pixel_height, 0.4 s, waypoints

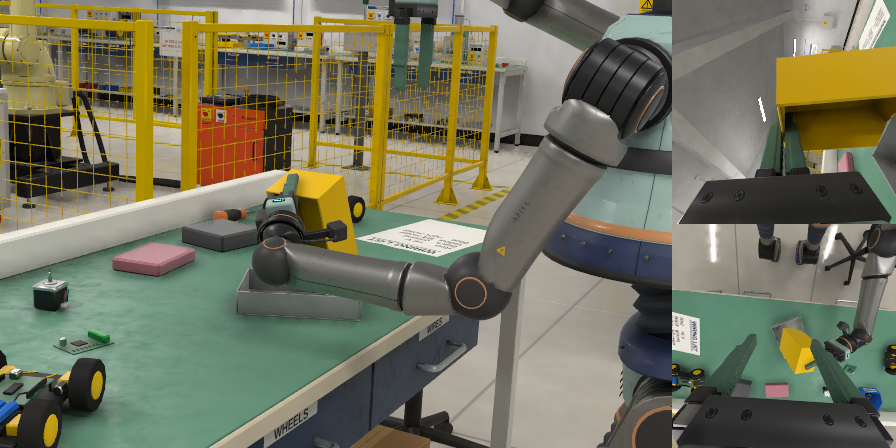R 124 108 1530, 0 100 0, -47 0 -88, 80. L -56 276 1520, 5 -31 95, 21 93 29, 2. Camera 487, 1 22 98, 100 -4 0

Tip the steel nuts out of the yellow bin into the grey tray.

R411080380 L289187205507500494498
